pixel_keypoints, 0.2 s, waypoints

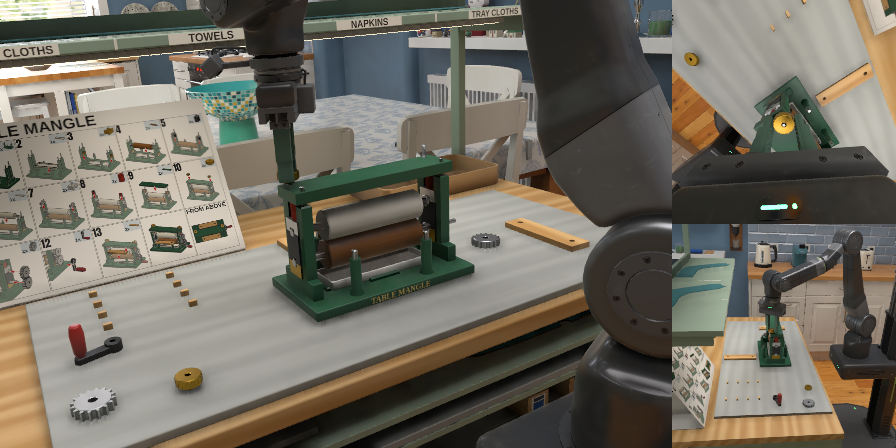R -67 -74 861, 7 95 32, 3 -32 95, 29. Base. Camera 1184, -7 -94 -32

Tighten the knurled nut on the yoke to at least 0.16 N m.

R442286500448427491454410509 B500500500
